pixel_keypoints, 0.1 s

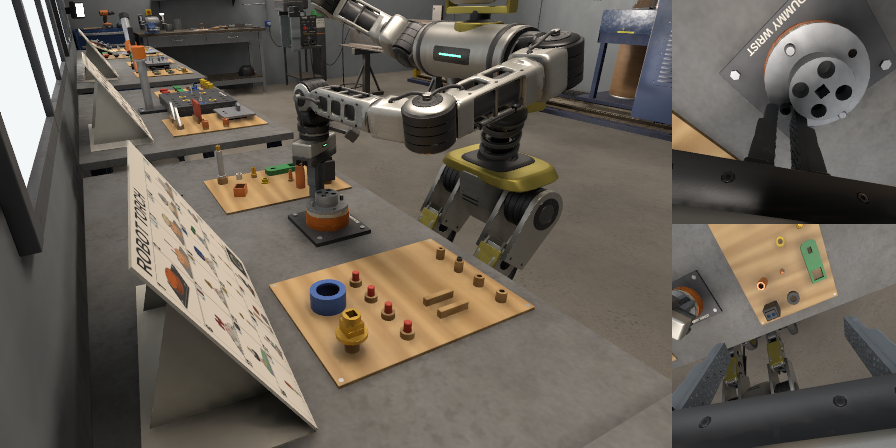R -111 -442 1128, 2 90 44, -30 -42 86, 110. L -43 -76 1032, 3 90 44, -47 40 -79, 14. Base. Camera 1236, -2 -90 -44

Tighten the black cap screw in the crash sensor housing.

R451150500 L478370501478450506483446495 B500500500
